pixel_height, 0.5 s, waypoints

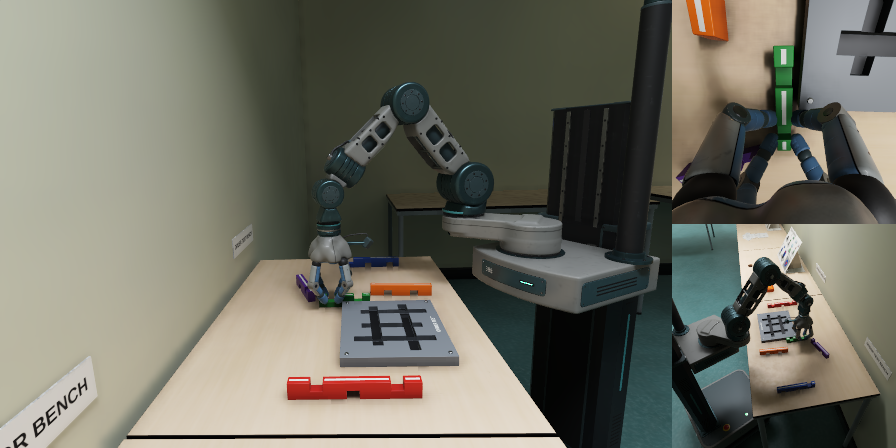R -25 378 966, 0 100 0, -71 0 -71, 29, tips 0 -23 156, 24 0 157, 0 24 156, -23 0 156. Base. Camera 409, -1 20 98, 100 3 0

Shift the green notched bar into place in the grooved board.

R331274086500500510485t500508497i486500494m500487494r513500494 B500500500
